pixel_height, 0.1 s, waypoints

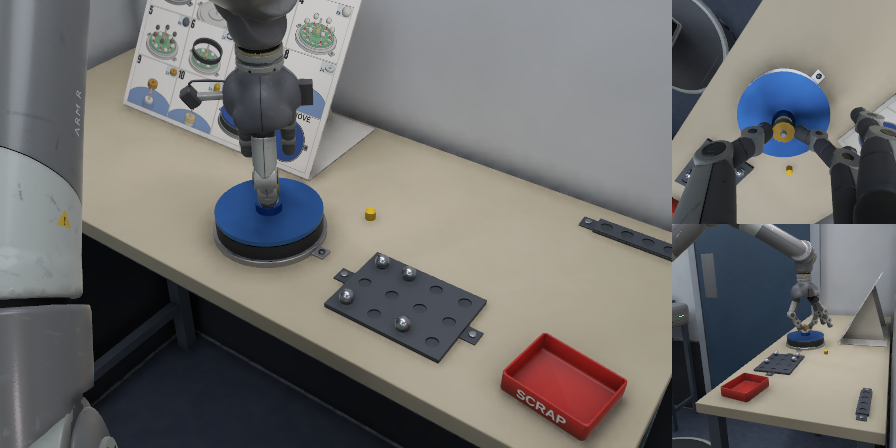R -95 615 885, 0 100 0, -6 0 100, 25, tips 0 -26 176, 30 96 176, 0 22 178, -30 97 176. Camera 701, 0 61 79, 100 0 0

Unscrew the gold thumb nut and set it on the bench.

R266180086500450500486t500516494i500500500m500479491r500500500
